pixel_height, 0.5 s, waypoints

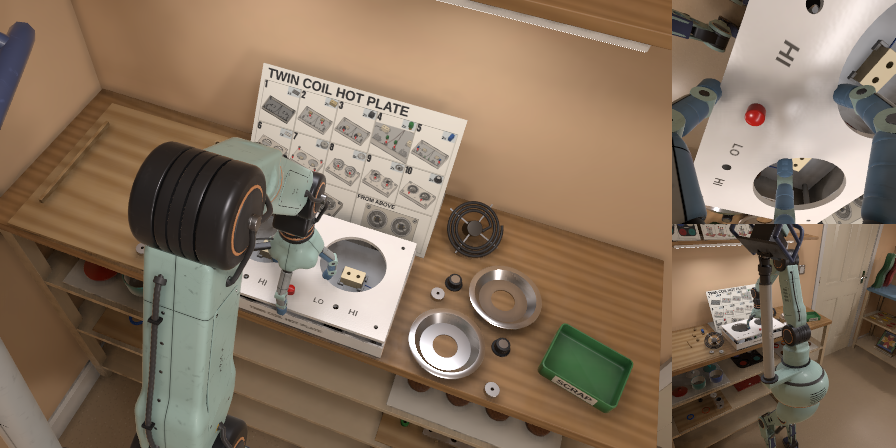R -29 939 572, -1 100 0, 34 0 94, 105, tips 0 -68 147, 50 28 147, -48 29 147. Base. Camera 1030, 4 80 60, 100 -5 0

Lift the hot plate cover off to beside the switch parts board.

R295276094501500500485t500537498i464474491m536472489 B500500500
